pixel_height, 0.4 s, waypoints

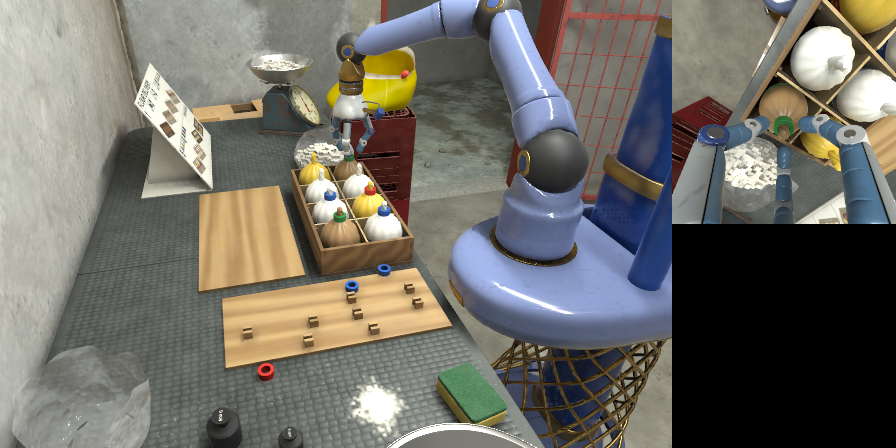R 30 496 1158, -2 100 0, -95 -2 -32, 39, tips 0 -27 147, 23 14 146, -24 14 146. Base. Camera 632, -1 53 85, 100 1 0

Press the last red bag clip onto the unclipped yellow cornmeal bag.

R345138179500497500501t500500500i500500500m500500500 B500500500
